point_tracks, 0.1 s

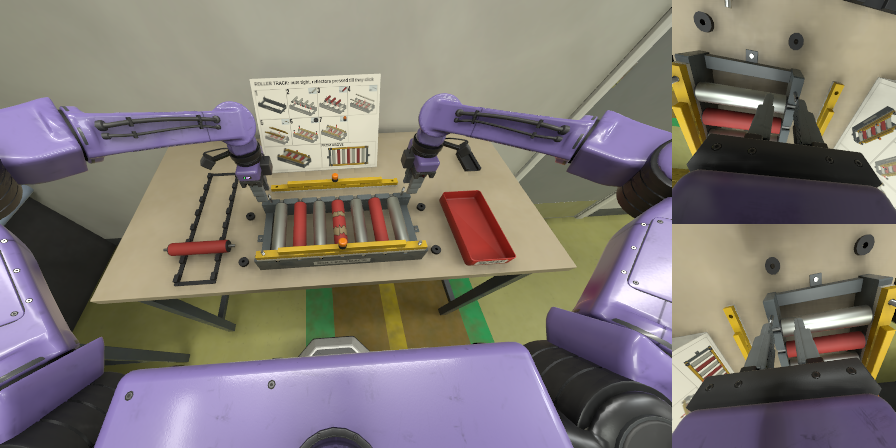R 213 -113 640, 0 53 85, 7 85 -53, 30. L -204 -88 624, 0 53 85, -7 -85 53, 30. Base. Head -4 57. Camera 613, 0 -54 -84
0: (423.7, 149.5, 0.538)
1: (407.5, 177.0, 0.653)
2: (411.9, 190.2, 0.627)
10: (247.6, 157.8, 0.523)
11: (262.7, 184.5, 0.638)
12: (260.8, 198.3, 0.611)
base: (0.000, 0.000, 0.000)
head: (-0.065, 1.000)

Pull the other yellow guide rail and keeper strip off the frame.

0: (432.1, 169.5, 0.503)
1: (413.5, 195.3, 0.618)
2: (418.4, 209.9, 0.591)
10: (243.4, 179.4, 0.487)
11: (260.2, 204.0, 0.602)
12: (258.1, 219.5, 0.575)
